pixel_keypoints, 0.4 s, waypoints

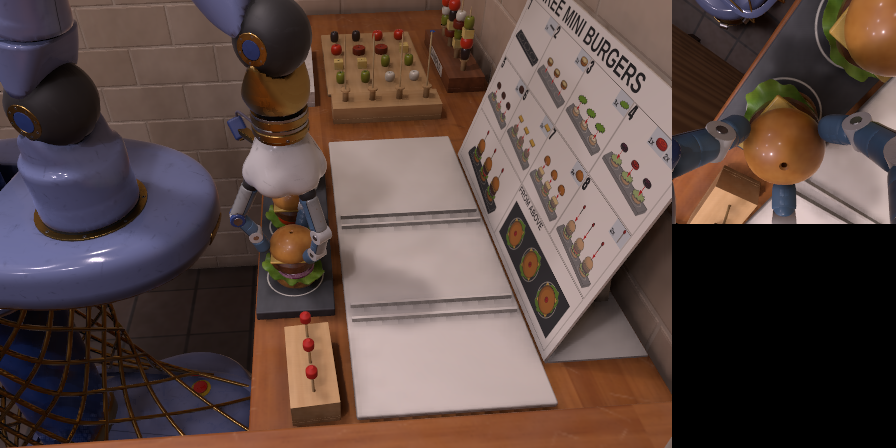R -54 17 685, 2 76 65, 98 -14 13, 52, tips 0 -34 147, 30 17 146, -29 17 146. Base. Camera 1435, -2 -76 -65

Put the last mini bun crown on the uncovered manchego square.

R447398502424527501486514502t500499500i501500500m499500500 B500500500
